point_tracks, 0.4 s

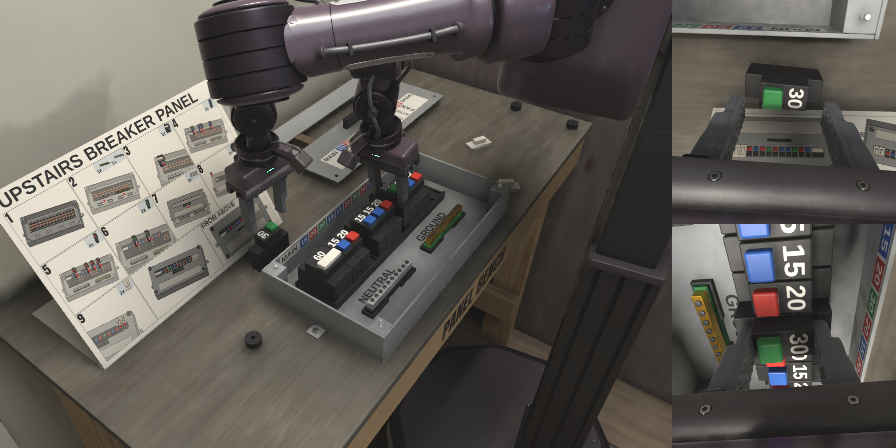R 98 -59 1079, 17 67 72, -80 -33 49, 43. L -120 -14 1016, 2 76 65, -64 51 -58, 60. Base. Camera 1572, -1 -76 -65
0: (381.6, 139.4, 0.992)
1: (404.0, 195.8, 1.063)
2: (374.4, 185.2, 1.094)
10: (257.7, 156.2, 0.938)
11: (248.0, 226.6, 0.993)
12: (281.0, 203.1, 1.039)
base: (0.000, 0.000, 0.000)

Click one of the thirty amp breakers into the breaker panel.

0: (380.0, 144.6, 1.002)
1: (400.5, 199.4, 1.075)
2: (375.6, 190.6, 1.101)
10: (258.1, 156.4, 0.937)
11: (248.2, 226.8, 0.992)
12: (281.3, 203.3, 1.039)
